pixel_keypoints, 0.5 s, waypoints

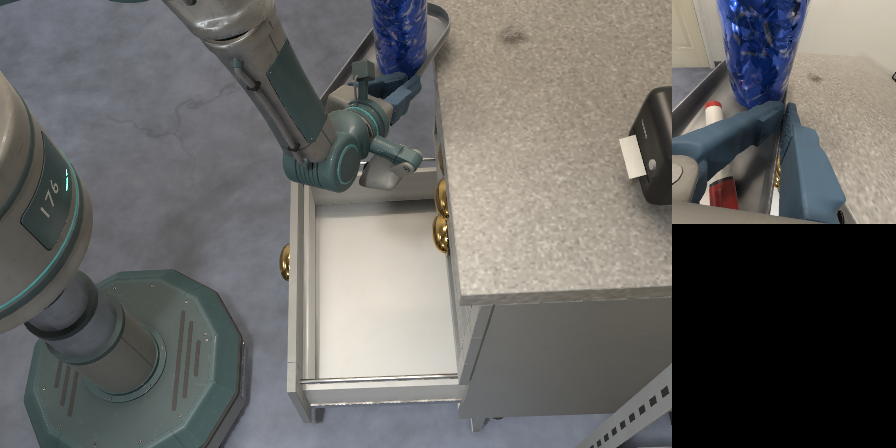R 110 -206 1019, 51 -50 70, 85 43 -31, 2. Camera 1721, -8 -48 -87

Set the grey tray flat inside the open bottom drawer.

R505328512537276510547282512
